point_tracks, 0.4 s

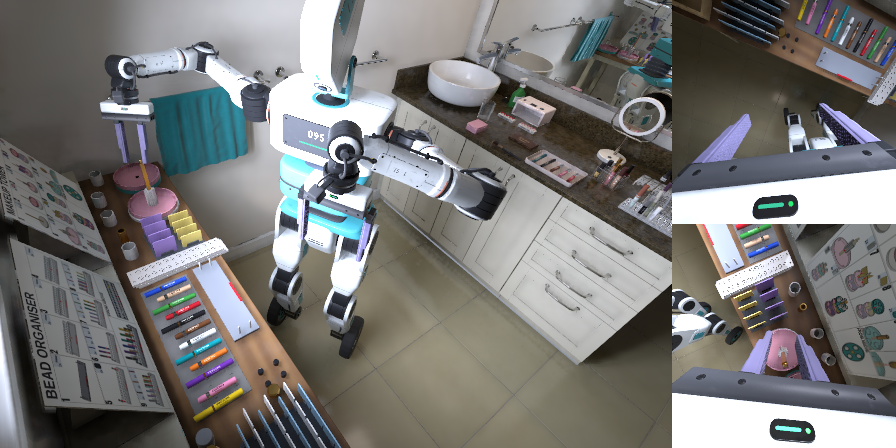R -611 -200 1156, -8 89 45, -99 -2 -14, 43. L -10 43 844, -10 72 68, -91 -34 22, 128. Base. Camera 961, 10 -72 -68
0: (128.4, 117.6, 1.102)
1: (145.8, 158.0, 1.160)
2: (123.9, 157.1, 1.151)
10: (336.0, 201.2, 0.762)
11: (300.7, 230.8, 0.860)
12: (361.1, 254.2, 0.827)
base: (0.000, 0.000, 0.000)

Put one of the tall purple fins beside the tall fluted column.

0: (137.5, 142.8, 1.108)
1: (146.5, 183.3, 1.158)
2: (132.1, 175.7, 1.177)
10: (336.1, 201.3, 0.762)
11: (300.7, 230.9, 0.860)
12: (361.1, 254.4, 0.827)
